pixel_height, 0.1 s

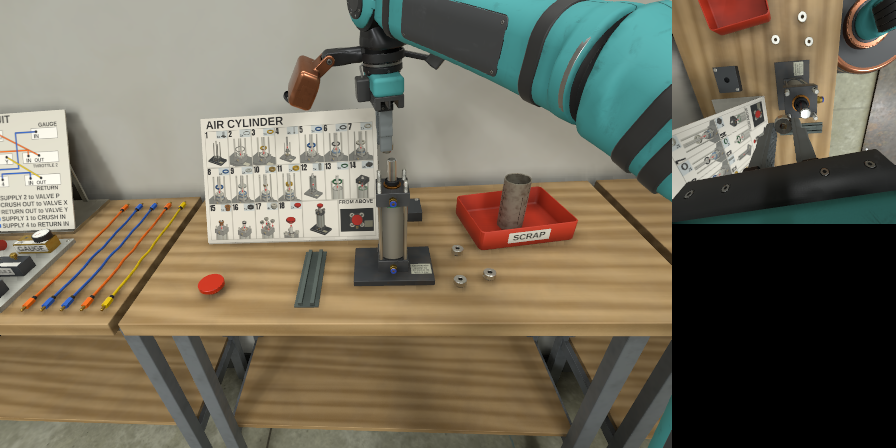R 63 265 652, 0 100 0, 8 0 -100, 22. Base. Camera 539, -5 56 83, 100 9 0

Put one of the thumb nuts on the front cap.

R375140277499488501478 B500500500
